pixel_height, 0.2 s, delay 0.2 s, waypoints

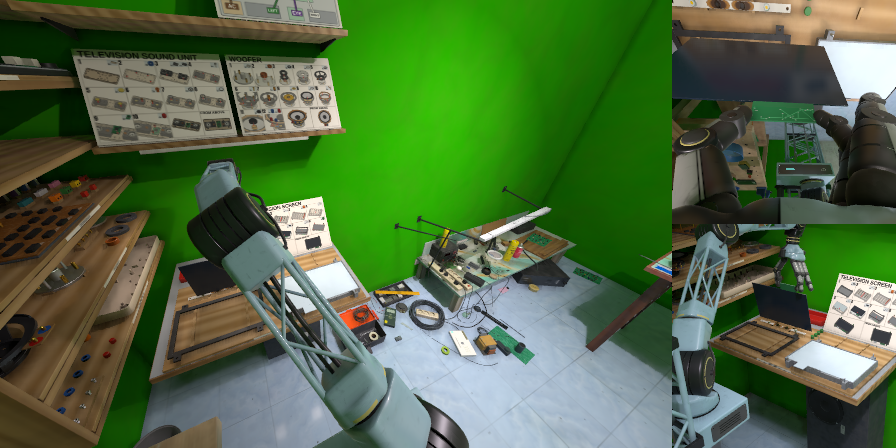R -355 528 685, 12 97 -23, 92 -2 40, 83, tips 0 -55 176, 30 105 172, 0 51 178, -30 96 176. Base. Camera 838, 0 54 84, 100 0 0

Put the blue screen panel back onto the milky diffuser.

R270236313505500502486t500530495i500504496m500456489r500501499 B500500501
